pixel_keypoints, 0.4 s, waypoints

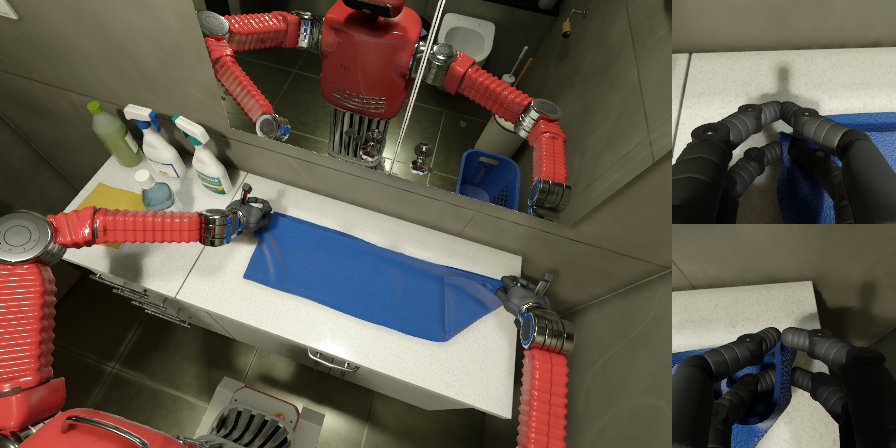R 460 160 881, 24 -22 95, 92 35 -15, 0, tips 18 -9 144, 18 6 143, -18 10 144, -18 -9 144. L -214 -45 994, 24 -22 94, 92 36 -15, 0, tips 19 2 147, 18 -7 148, -18 -6 147, -18 11 147. Camera 922, 5 -49 -87

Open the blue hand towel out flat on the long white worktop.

R672628557658595549666600550t500519490i500474485m500471483r500529483 L392483503417472502411469502t500474483i500539473m500538473r500461475
